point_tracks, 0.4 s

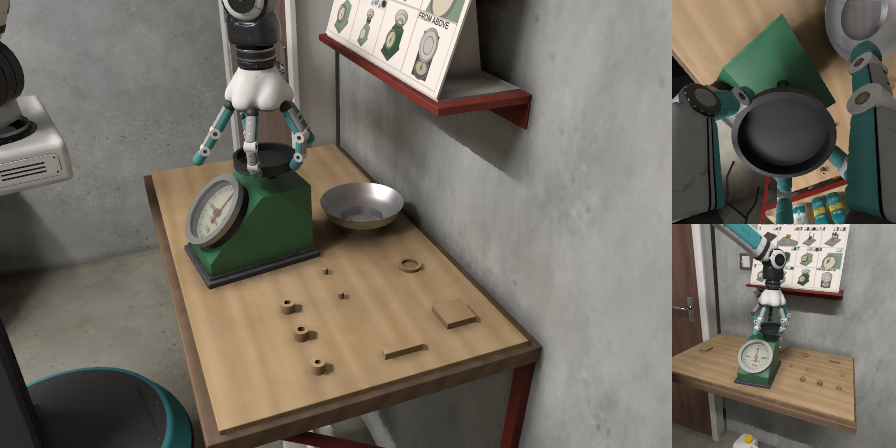R -117 -111 985, 1 86 50, 47 44 -77, 96, tips 0 -58 146, 96 -32 142, 33 45 147, -31 44 146, -100 -32 140. Base. Camera 604, -1 -87 -50
0: (257.5, 83.0, 0.924)
1: (250.5, 143.0, 1.029)
2: (277.3, 167.9, 0.940)
3: (0.000, -0.058, 0.146)
4: (0.096, -0.032, 0.142)
5: (0.033, 0.045, 0.147)
6: (-0.031, 0.044, 0.146)
7: (-0.100, -0.032, 0.140)
base: (0.000, 0.000, 0.000)

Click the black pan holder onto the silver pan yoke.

0: (263.0, 78.7, 0.961)
1: (257.3, 138.5, 1.060)
2: (280.3, 158.9, 0.982)
3: (0.000, -0.041, 0.144)
4: (0.096, -0.031, 0.142)
5: (0.023, 0.031, 0.144)
6: (-0.022, 0.031, 0.144)
